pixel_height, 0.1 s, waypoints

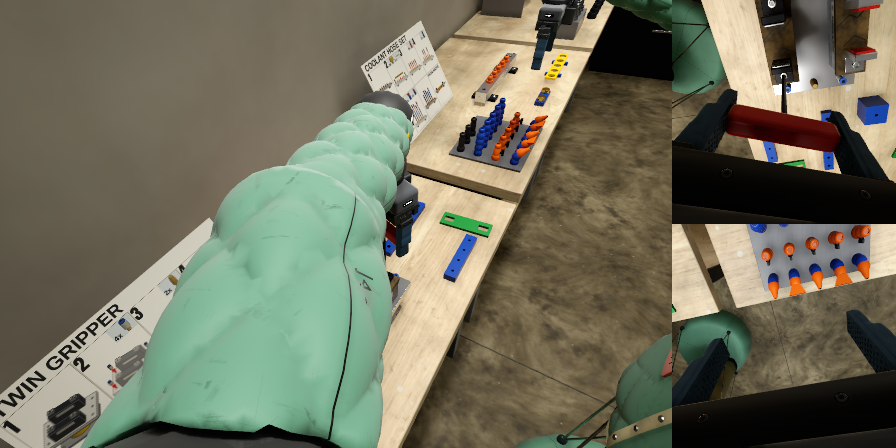R 474 420 979, 0 100 0, 54 0 84, 110. L 32 477 459, 0 100 0, -56 0 83, 83. Base. Camera 738, -7 70 72, 99 11 0

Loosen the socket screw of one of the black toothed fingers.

R542054318500500500500 L383226276500503500477 B500500500
